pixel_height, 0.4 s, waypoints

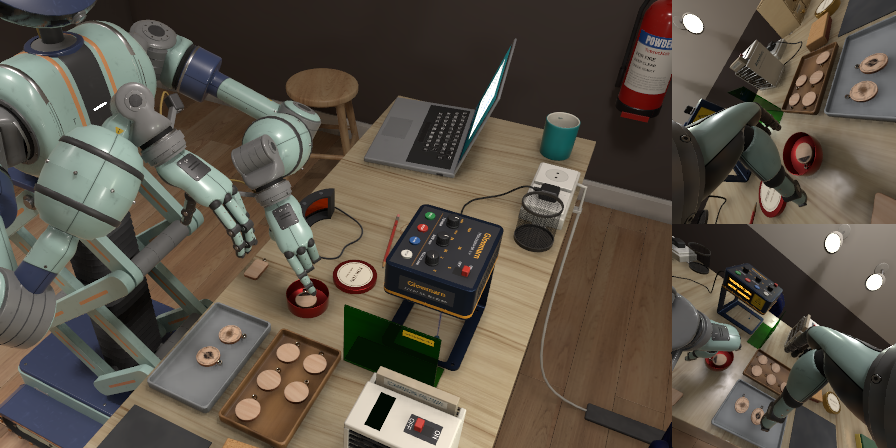R -179 615 735, 0 100 0, 89 0 -45, 96, tips 15 -12 123, 21 106 124, 4 106 125, -13 107 122. L -63 786 829, 22 97 11, -42 0 91, 71, tips 15 12 123, 15 -105 124, 6 -43 74, -10 -40 66. Camera 862, 0 63 77, 100 0 0

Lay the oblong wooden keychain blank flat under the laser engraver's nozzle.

R216229247500500500500 L296267074503495497489t500489501i500505501m500500500r500500500
